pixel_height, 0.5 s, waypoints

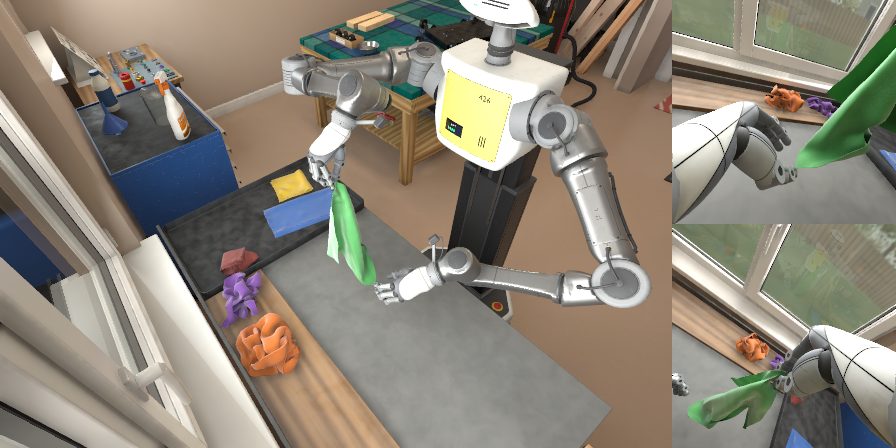R -57 633 763, 0 100 -1, -80 0 -60, 0, tips 17 44 135, 27 55 136, 6 52 136, -11 51 132. L 75 937 670, -54 64 55, 71 0 70, 32, tips 15 -27 134, 25 -75 135, 7 -75 135, -11 -75 131. Base. Camera 1061, -5 72 70, 100 7 0

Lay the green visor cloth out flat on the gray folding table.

R330182428500500500501t503523491i495486494m499493497 L399289192500510500500t500500500i500500500m499501500r500500500 B500500500
